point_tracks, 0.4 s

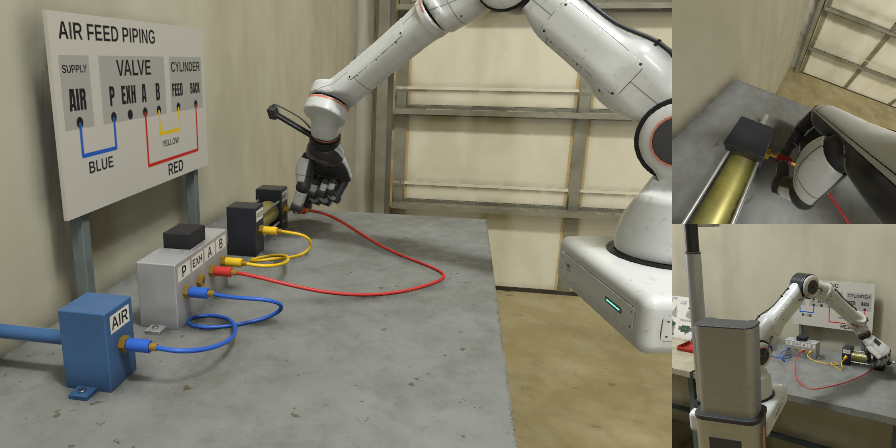R -82 -22 1414, -32 93 18, 26 -10 96, 0, tips 25 50 154, 26 80 156, 9 63 89, -14 60 80, -31 59 72. Camera 1232, 1 -97 -26
0: (315.6, 163.6, 1.392)
1: (297.4, 213.9, 1.405)
2: (300.2, 213.1, 1.424)
3: (0.025, 0.050, 0.154)
4: (0.026, 0.080, 0.156)
5: (0.009, 0.063, 0.089)
6: (-0.014, 0.060, 0.080)
7: (-0.031, 0.059, 0.072)

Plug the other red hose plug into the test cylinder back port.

0: (311.6, 163.5, 1.394)
1: (294.1, 214.0, 1.406)
2: (296.8, 213.2, 1.426)
3: (0.027, 0.065, 0.147)
4: (0.028, 0.067, 0.149)
6: (-0.015, 0.060, 0.080)
7: (-0.030, 0.059, 0.072)
